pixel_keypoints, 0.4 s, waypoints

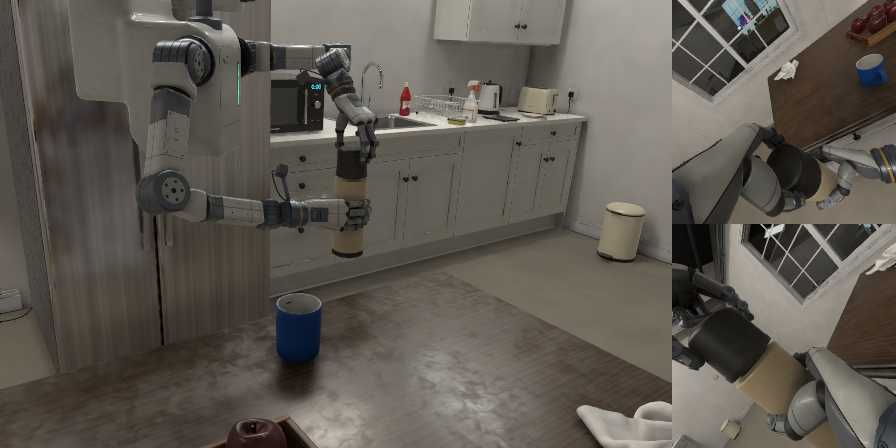R 42 -54 1369, 57 -18 80, 82 17 -54, 55, tips 15 13 124, 20 83 125, 4 82 125, -13 84 122, -28 87 108. L 39 -162 1317, -5 95 32, -68 -26 68, 65, tips 17 -7 125, 24 -87 125, 6 -86 125, -10 -43 56, -22 -42 51. Camera 539, 4 -95 -32

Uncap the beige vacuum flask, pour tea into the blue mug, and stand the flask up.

R487477501507462497526468503t502546486i500477497m500487497r501493499l501494501 L518317500504391494528399505t507450486i497526497m500524495r500501500l501500500
